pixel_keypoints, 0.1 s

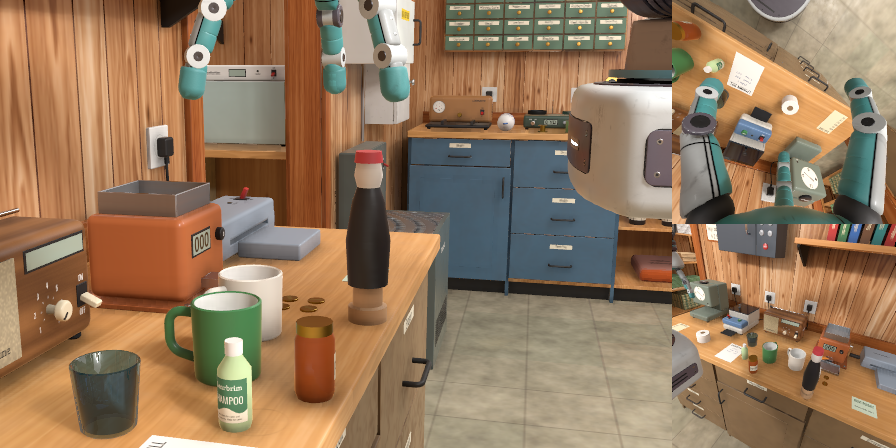R -18 -88 476, 0 98 20, -24 19 -95, 119, tips 0 -69 123, 59 34 123, -59 34 123. Camera 1194, 0 -98 -20

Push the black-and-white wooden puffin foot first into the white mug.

R470076500t500501500i499500500m501500500
